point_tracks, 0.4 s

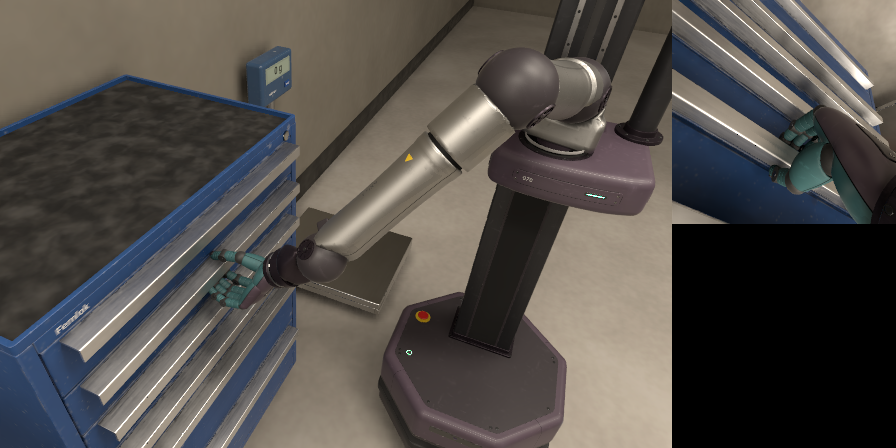R -209 74 867, -91 -28 29, -5 79 61, 16, tips 15 27 125, 21 60 125, 4 57 125, -12 55 122, -27 64 109. Camera 659, 5 -79 -61
0: (276.9, 285.7, 0.832)
1: (216.9, 256.7, 0.856)
2: (218.9, 271.7, 0.878)
3: (0.015, 0.027, 0.125)
4: (0.021, 0.060, 0.125)
5: (0.004, 0.057, 0.125)
6: (-0.012, 0.055, 0.122)
7: (-0.027, 0.064, 0.109)

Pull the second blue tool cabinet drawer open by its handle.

0: (281.8, 287.5, 0.830)
1: (221.6, 259.8, 0.856)
2: (223.1, 272.1, 0.874)
3: (0.014, 0.026, 0.124)
4: (0.021, 0.052, 0.125)
5: (0.004, 0.050, 0.125)
6: (-0.012, 0.051, 0.122)
7: (-0.028, 0.064, 0.109)
